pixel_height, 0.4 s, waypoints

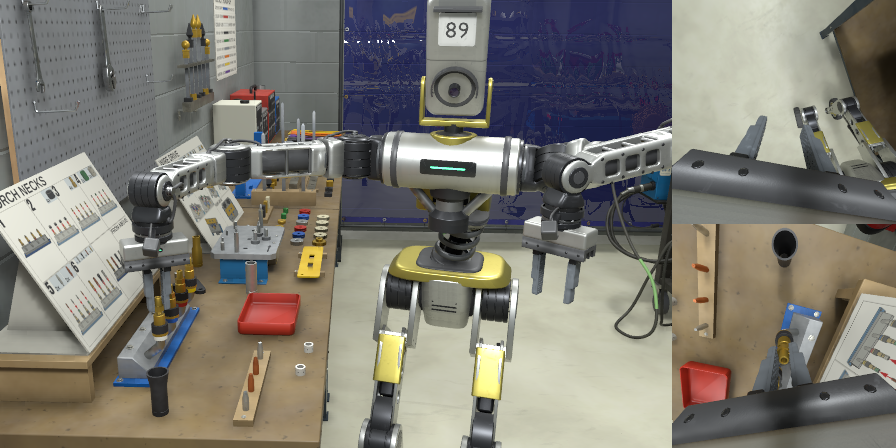R -313 478 1084, 0 100 -1, -90 0 -44, 15. L 380 436 1054, 0 100 0, -72 0 69, 47. Base. Camera 618, 0 29 96, 100 -1 0

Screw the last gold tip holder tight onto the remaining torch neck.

R157304137500566500485 L552290183 B500500500
